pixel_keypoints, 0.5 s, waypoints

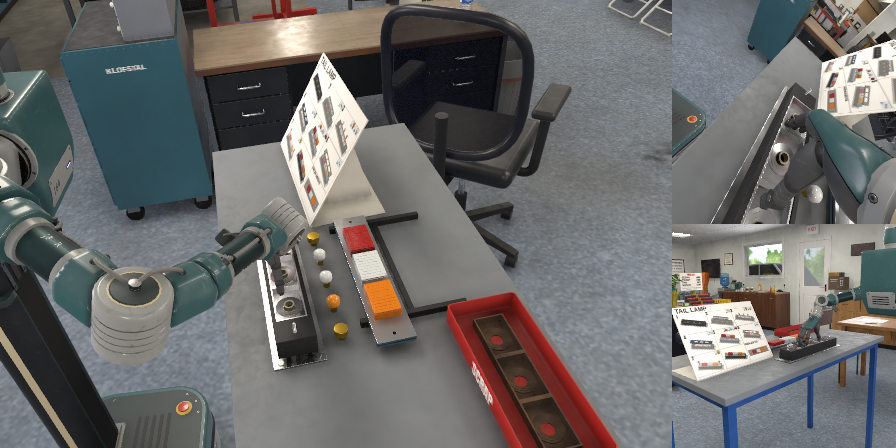R -124 95 1148, 3 79 61, -21 -59 78, 96, tips 15 -18 119, 21 106 124, 4 110 123, -13 111 119, -27 103 103. Base. Camera 828, -5 -78 -62

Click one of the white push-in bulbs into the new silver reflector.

R444473494t500511504i500495502m500498500r500496503l499501500 B500500500
